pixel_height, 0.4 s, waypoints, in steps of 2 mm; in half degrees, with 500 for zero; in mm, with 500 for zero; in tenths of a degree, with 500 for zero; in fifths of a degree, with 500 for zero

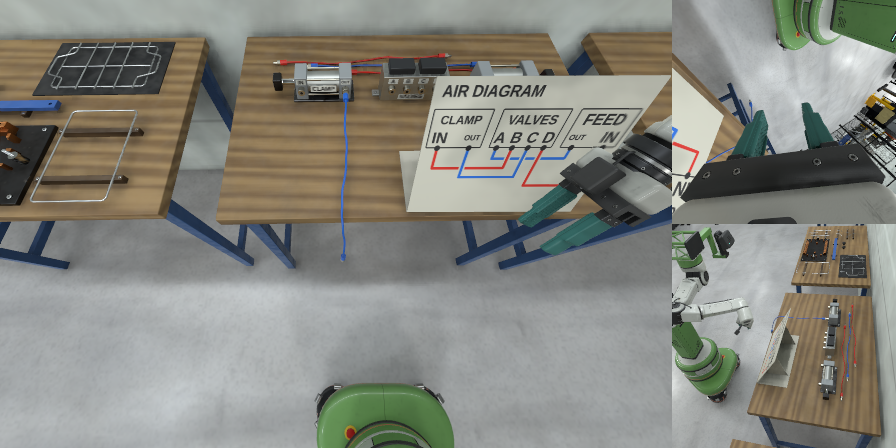R 323 359 126, -43 82 -38, 2 -42 -91, 49. Base. Head 0 69. Camera 1434, 0 93 36, 100 0 0

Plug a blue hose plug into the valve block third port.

R496246515505514527500 B500500500
